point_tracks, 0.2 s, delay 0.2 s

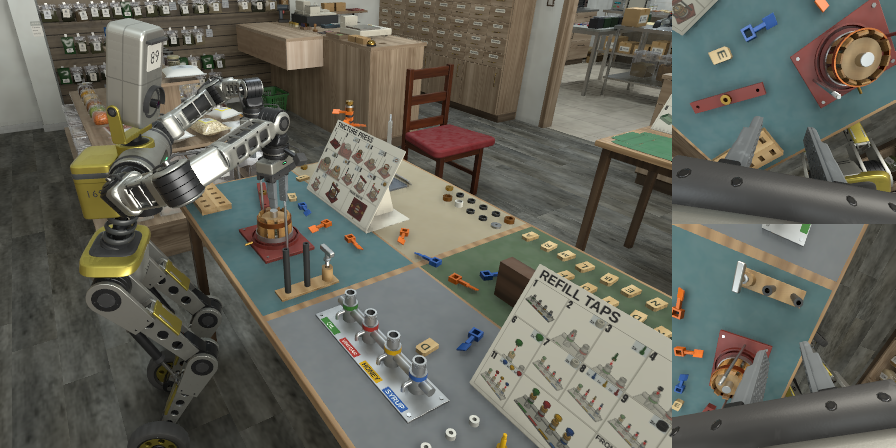R -149 -63 1261, 0 88 48, -44 43 -79, 38. L -265 -244 1623, 0 88 48, -29 46 -84, 50. Base. Camera 817, 0 -88 -48
0: (274.9, 155.2, 1.204)
1: (283.5, 194.6, 1.284)
2: (271.6, 203.3, 1.239)
10: (252.9, 114.9, 1.565)
11: (251.2, 153.7, 1.594)
12: (260.1, 146.7, 1.653)
base: (0.000, 0.000, 0.000)

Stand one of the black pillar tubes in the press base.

0: (277.1, 158.1, 1.206)
1: (285.1, 197.1, 1.287)
2: (274.2, 206.1, 1.240)
10: (253.1, 115.0, 1.580)
11: (252.6, 153.6, 1.607)
12: (259.2, 146.5, 1.668)
base: (0.000, 0.000, 0.001)
